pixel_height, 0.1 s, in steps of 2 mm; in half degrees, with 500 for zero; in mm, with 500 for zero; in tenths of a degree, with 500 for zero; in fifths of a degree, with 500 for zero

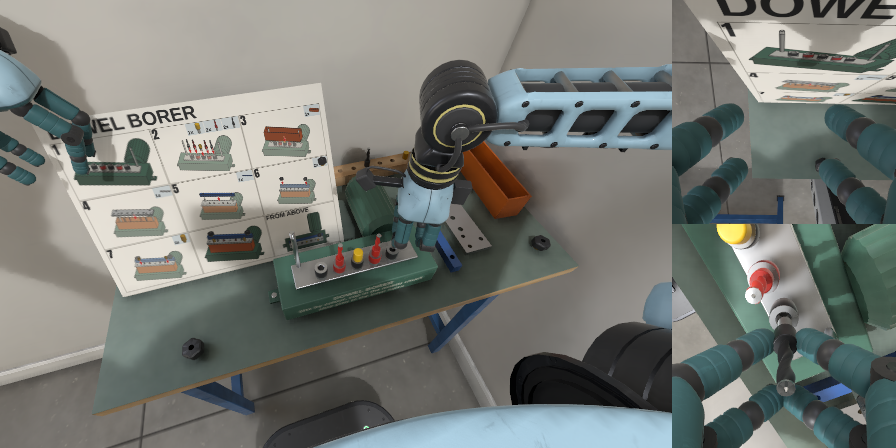R 117 373 266, 0 100 1, 15 -1 99, 9, tips 18 -12 131, 19 13 131, -19 6 129, -19 -7 128. L -362 241 292, 0 100 0, 96 0 29, 45, tips 19 30 131, 19 -30 131, -19 -30 131, -19 30 131. Base. Head -17 52. Camera 1296, 0 79 61, 100 0 0

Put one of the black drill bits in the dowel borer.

R407237458499500500491t500508496i500487495m500495498r500505498 L054160527500500500499t500500499i500500500m500500500r500501500 B500500500 E501500
